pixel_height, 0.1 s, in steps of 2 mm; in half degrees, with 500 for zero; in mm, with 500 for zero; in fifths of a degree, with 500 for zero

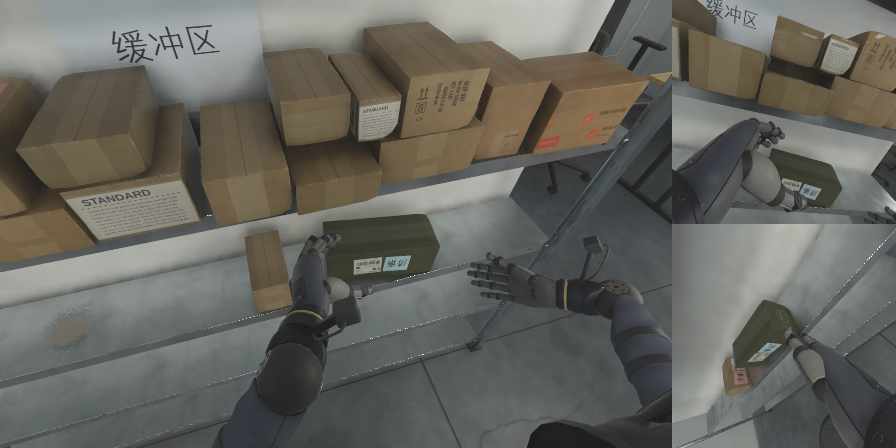R 306 607 377, -99 9 -6, 1 64 77, 29, tips 56 104 74, 27 144 97, 5 153 102, -17 145 97, -40 123 85. L 22 458 322, 62 52 58, 54 25 -80, 88, tips 15 5 124, 21 -98 125, 4 -98 125, -12 -99 121, -28 -99 105. Head -16 48. Camera 1549, 0 74 67, 100 0 0

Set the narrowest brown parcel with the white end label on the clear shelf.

R480283471500500500499t500500500i500500500m500500500r500500500l500499500 L351257557511499514501t500499500i500500500m500501500r500500500l500500500
